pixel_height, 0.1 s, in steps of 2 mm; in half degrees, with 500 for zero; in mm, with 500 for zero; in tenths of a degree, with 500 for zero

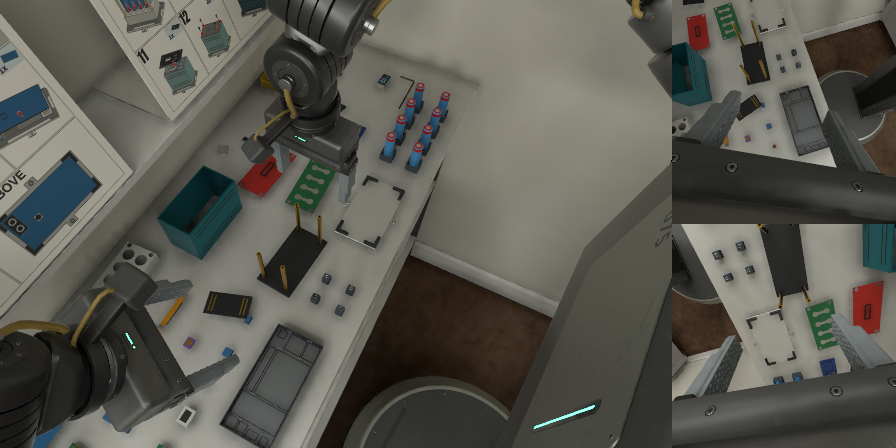R -20 537 395, 0 100 0, -86 0 51, 92. L -129 473 155, 43 76 49, 58 18 -79, 84. Base. Camera 1585, 2 86 51, 100 -2 0

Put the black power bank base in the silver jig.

R301188520500500500499 L181340556503485491499 B500500500
